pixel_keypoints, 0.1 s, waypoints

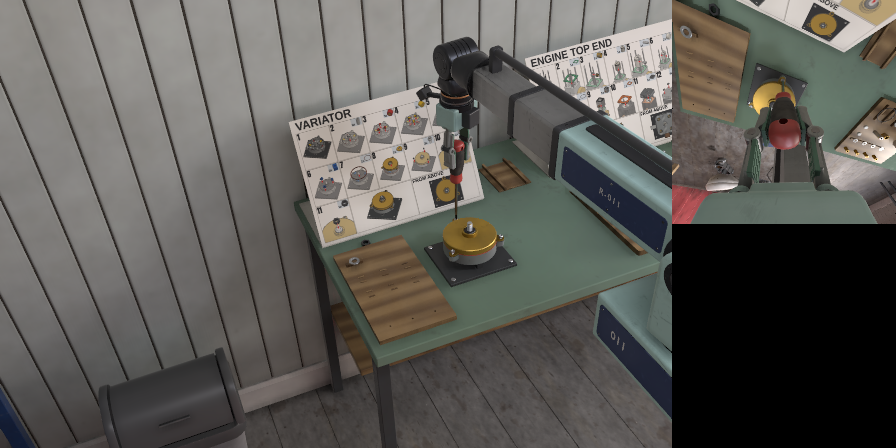R 256 -143 1601, 10 78 61, 74 -47 48, 31. Base. Camera 1120, -11 -78 -62

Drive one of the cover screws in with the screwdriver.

R619326501612406503626394500 B500500500
